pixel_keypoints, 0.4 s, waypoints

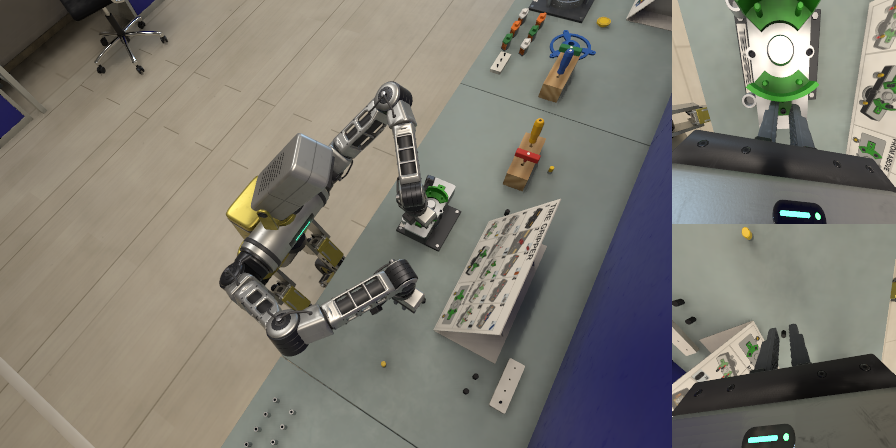R 178 215 1160, 13 46 88, -77 -50 38, 16. L 262 -12 1320, 28 32 91, 67 61 -42, 16. Base. Camera 1316, -13 -46 -88

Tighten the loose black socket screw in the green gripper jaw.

R564594500 L578467485586492487579484485 B500500500
